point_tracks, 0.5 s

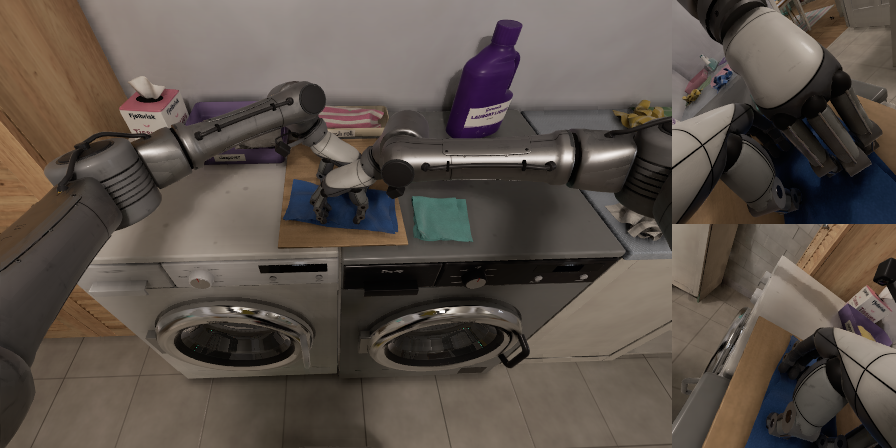R 12 -13 712, 2 65 76, -98 -12 13, 55, tips 13 18 134, 25 89 135, 6 89 135, -11 85 131. L 14 -74 766, 1 65 76, -98 -13 12, 50, tips 13 -19 134, 25 -85 135, 6 -85 135, -11 -81 132. Base. Head 0 49. Camera 552, 0 -66 -75
0: (340.1, 175.0, 0.621)
1: (357.4, 219.0, 0.707)
2: (323.7, 214.9, 0.717)
3: (0.013, 0.018, 0.134)
4: (0.025, 0.089, 0.135)
5: (0.006, 0.089, 0.135)
6: (-0.011, 0.085, 0.131)
10: (341.3, 149.5, 0.676)
11: (326.4, 189.8, 0.771)
12: (355.9, 193.2, 0.762)
13: (0.013, -0.019, 0.134)
14: (0.025, -0.085, 0.135)
15: (0.006, -0.085, 0.135)
16: (-0.011, -0.081, 0.132)
base: (0.000, 0.000, 0.000)
head: (0.000, 0.851)

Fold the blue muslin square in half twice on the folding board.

0: (339.5, 176.6, 0.625)
1: (357.0, 220.2, 0.710)
2: (324.2, 216.4, 0.720)
3: (0.013, 0.016, 0.134)
4: (0.025, 0.085, 0.136)
5: (0.006, 0.085, 0.136)
6: (-0.011, 0.086, 0.132)
10: (341.4, 150.7, 0.679)
11: (331.7, 191.4, 0.772)
12: (350.2, 193.6, 0.767)
13: (0.015, -0.034, 0.133)
14: (0.024, -0.074, 0.134)
15: (0.006, -0.076, 0.134)
16: (-0.011, -0.073, 0.132)
